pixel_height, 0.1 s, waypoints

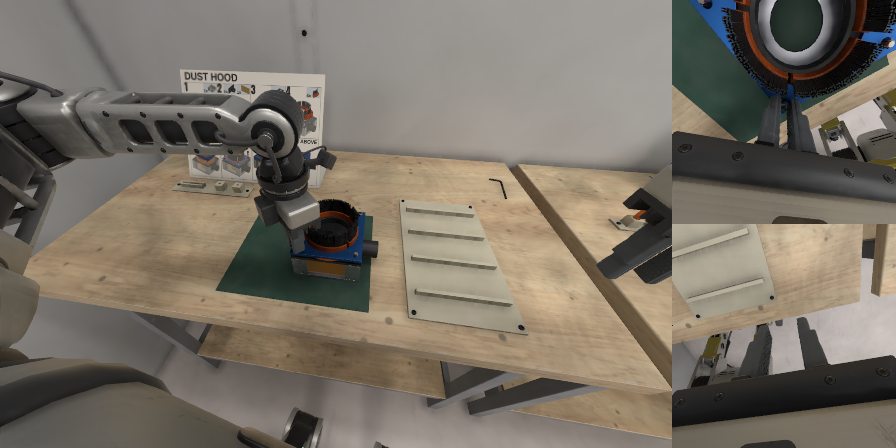R 348 222 148, 0 100 0, 99 0 -16, 30. L -73 311 263, -1 100 0, 56 0 -83, 9. Base. Head 17 45. Camera 402, 0 71 71, 100 0 0

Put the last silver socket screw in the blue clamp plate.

R631268179502500499500 L295241091500558499499 B500500500
